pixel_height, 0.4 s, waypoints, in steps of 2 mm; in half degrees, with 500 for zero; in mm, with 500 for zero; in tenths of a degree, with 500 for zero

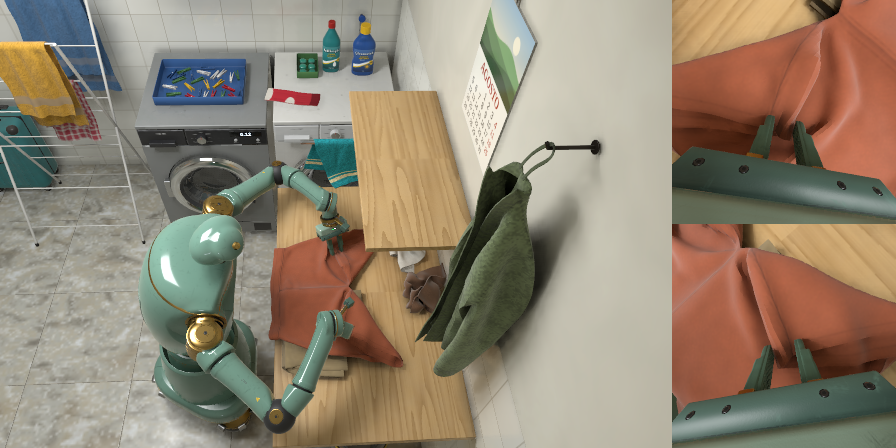R 61 1545 743, 17 91 39, 92 0 -40, 30. L 53 1574 1072, 20 91 -37, -88 0 -47, 27. Base. Camera 2450, 3 80 60, 100 -3 0

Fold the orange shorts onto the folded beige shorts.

R338326453499500500490 L335249438501499501490 B500500500
